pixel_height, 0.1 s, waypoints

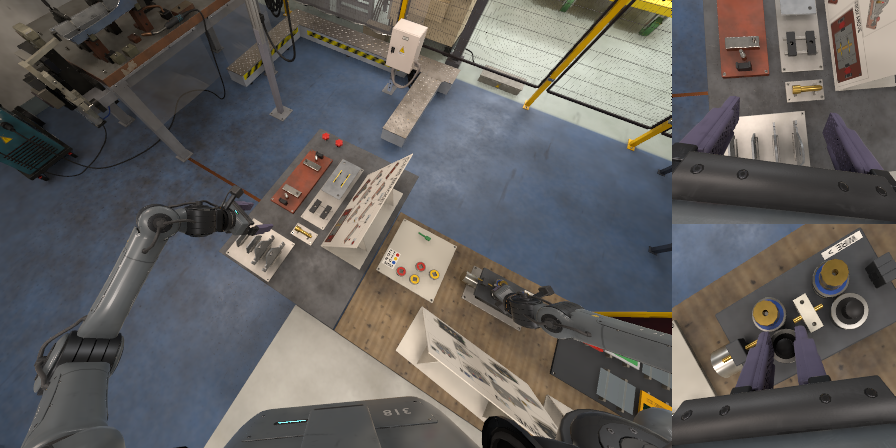R 591 835 58, 35 89 28, 62 0 -78, 26. L -256 682 290, 38 84 40, 69 3 -72, 94. Camera 931, 0 93 36, 100 0 0

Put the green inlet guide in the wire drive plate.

R503293107500500500500 L258216250
